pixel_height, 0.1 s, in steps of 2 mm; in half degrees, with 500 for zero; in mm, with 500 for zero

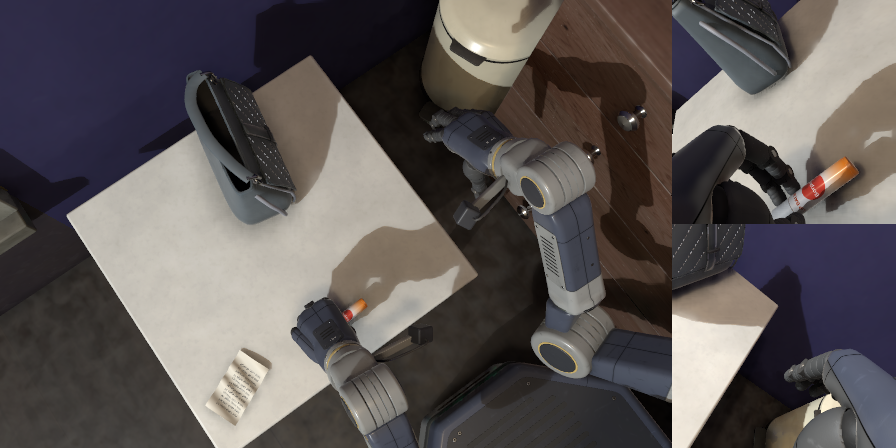R 178 976 308, 0 100 0, -58 0 81, 96, tips 15 -12 123, 21 106 124, 4 106 125, -13 107 122, -28 104 102. L -8 1077 73, 0 100 0, 58 0 -81, 12, tips 15 -32 124, 23 -60 125, 6 -59 125, -10 -42 57, -22 -41 51. Camera 1610, 0 98 21, 100 0 0

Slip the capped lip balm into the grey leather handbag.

R455162317500500500500 L330325273500500500488t501489496i499506498m500505498r500500500l500500500
